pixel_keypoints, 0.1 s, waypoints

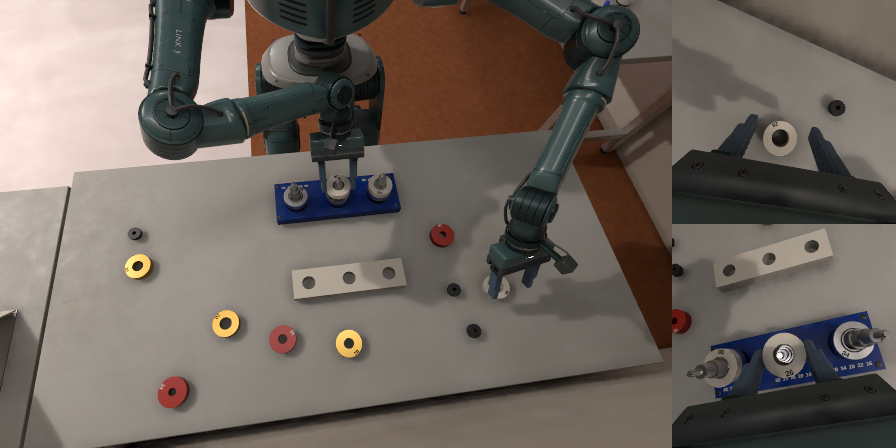R 5 -90 801, 5 79 61, -99 11 -7, 54. L 371 132 748, 11 78 61, -95 26 -15, 71. Base. Camera 787, 3 -39 -92

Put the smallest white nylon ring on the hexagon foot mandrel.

R499370513514441511487445512 L684529500653600500691582499 B500500500
